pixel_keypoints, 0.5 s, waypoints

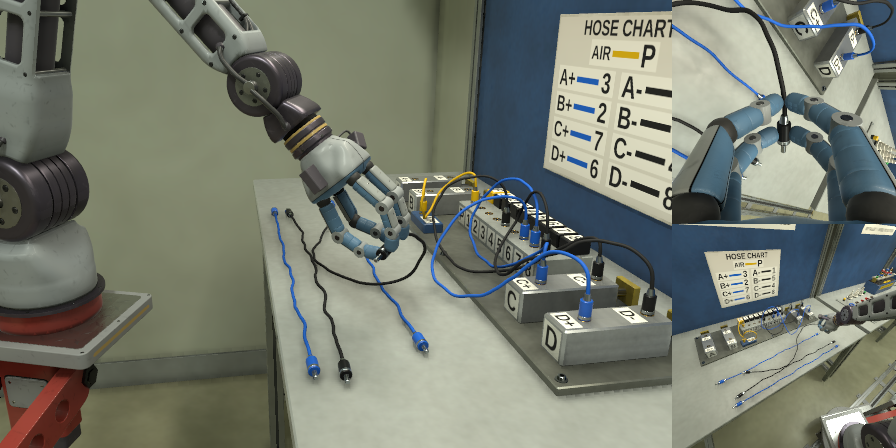R 67 19 779, 62 78 8, 63 -43 -65, 1, tips 18 -8 148, 18 9 148, -18 12 146, -18 -13 146. Base. Camera 402, 0 -95 -32

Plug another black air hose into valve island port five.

R488409621558471623563465624t500515493i500479490m500484493r500516493 B500500500
